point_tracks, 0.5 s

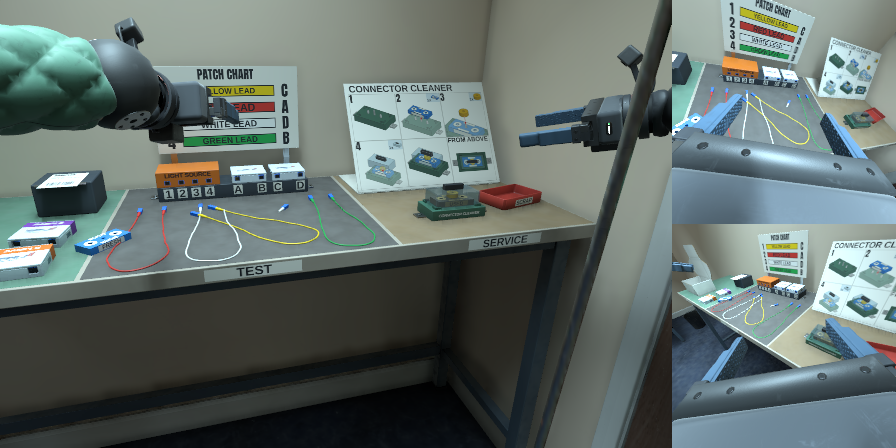R 329 -156 722, -80 2 60, 54 -42 73, 110. L -213 -157 657, 7 -7 99, 100 -5 -8, 110. Base. Camera 341, 1 -93 -36
0: (622.2, 116.3, 0.650)
1: (526.4, 139.6, 0.675)
2: (543.0, 118.5, 0.770)
10: (154.1, 102.0, 0.537)
11: (235.3, 115.2, 0.652)
12: (150.9, 121.1, 0.662)
base: (0.000, 0.000, 0.000)

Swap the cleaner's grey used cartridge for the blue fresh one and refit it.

0: (619.5, 117.7, 0.656)
1: (524.8, 140.8, 0.681)
2: (541.3, 120.2, 0.776)
10: (156.6, 103.3, 0.544)
11: (236.5, 116.6, 0.658)
12: (152.9, 122.5, 0.668)
